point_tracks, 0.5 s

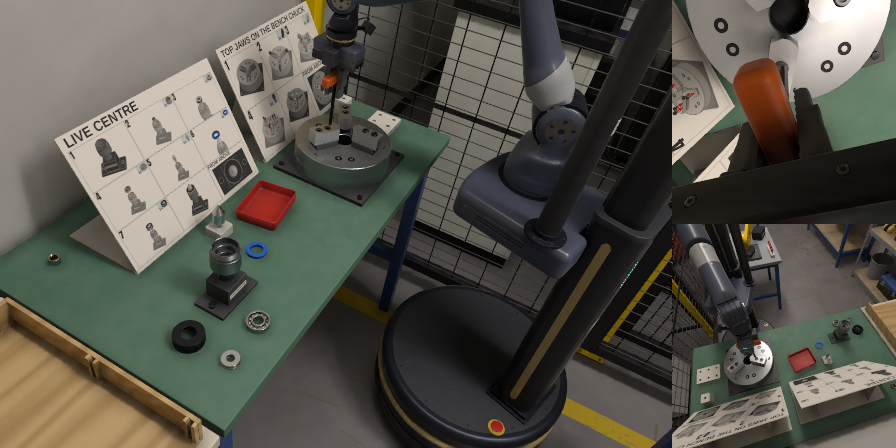R -5 -313 1287, -11 74 67, 84 43 -33, 20. Base. Camera 863, 11 -73 -67
0: (339.0, 40.7, 1.207)
1: (326.0, 86.7, 1.293)
2: (340.1, 92.5, 1.280)
base: (0.000, 0.000, 0.000)

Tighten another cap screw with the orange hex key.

0: (351.6, 42.1, 1.209)
1: (341.7, 91.7, 1.284)
2: (348.6, 89.9, 1.294)
